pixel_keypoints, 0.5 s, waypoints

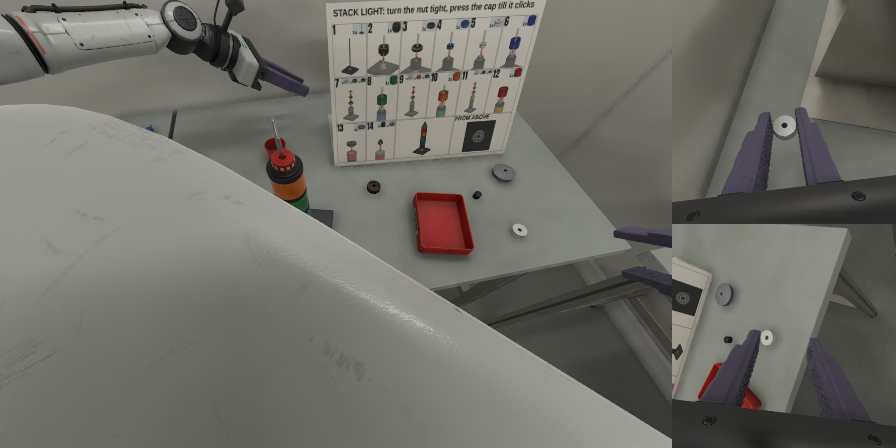R 418 42 359, 6 -14 99, 32 94 11, 50. L -88 -336 626, 70 0 71, 45 78 -44, 25. Base. Head 35 60. Camera 468, 0 -50 -87

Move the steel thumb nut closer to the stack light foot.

R866540611772485581755551575 L371279403430318420424304417 B500500500
